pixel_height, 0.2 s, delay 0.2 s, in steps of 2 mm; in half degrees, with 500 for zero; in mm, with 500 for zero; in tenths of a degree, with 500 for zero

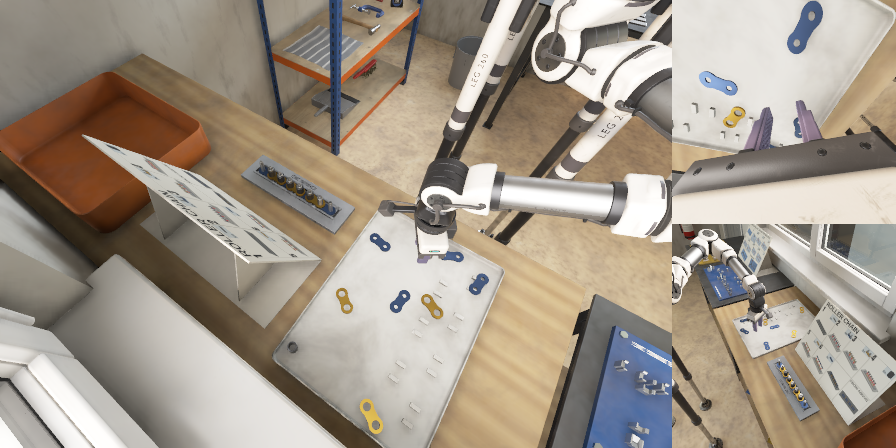R 186 608 297, 8 100 -1, 4 0 100, 34. Base. Camera 1473, 0 86 51, 100 0 0

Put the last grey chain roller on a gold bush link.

R382279432500493521495 B500500500
